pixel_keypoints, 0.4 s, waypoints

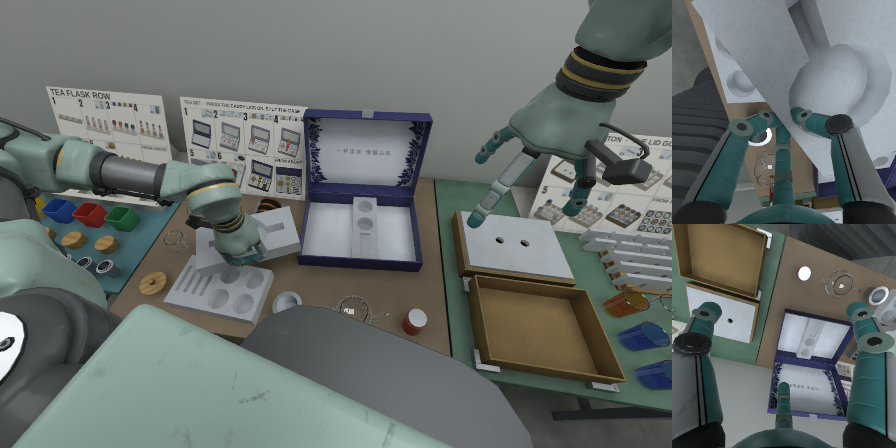R 253 -47 386, 0 61 79, -93 -30 23, 142, tips 0 -82 147, 71 41 147, -71 41 147. L -202 77 618, -2 56 83, -30 -80 53, 5, tips 0 16 147, 5 -5 146, -6 -5 144. Base. Head 22 52. Camera 690, 0 -61 -79

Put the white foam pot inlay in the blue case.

R727336501 L452470577455512559459518570t499480489i488518488m515510489 B500500500 E501500
